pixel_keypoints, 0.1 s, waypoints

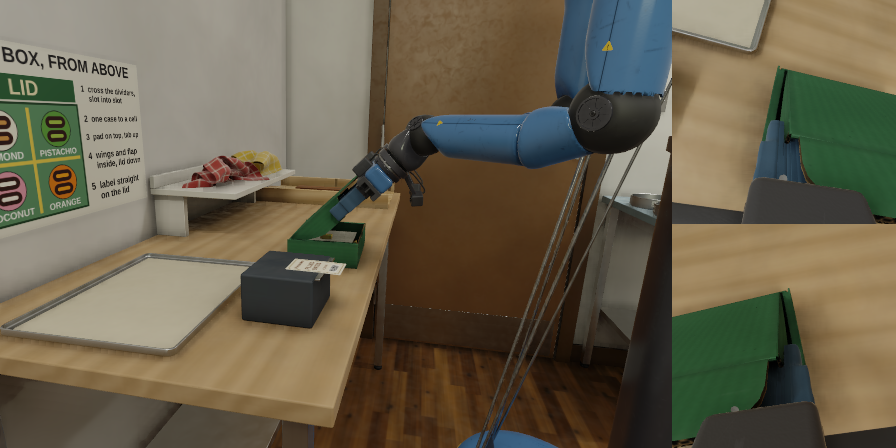R 29 -60 1003, -72 63 27, 18 -21 96, 3. L 6 -25 857, -73 63 27, 12 -27 96, 3. Base. Camera 1100, 3 -97 -24

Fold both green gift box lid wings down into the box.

R552414501512465498513461504 L550428501503482503502487496 B500500500
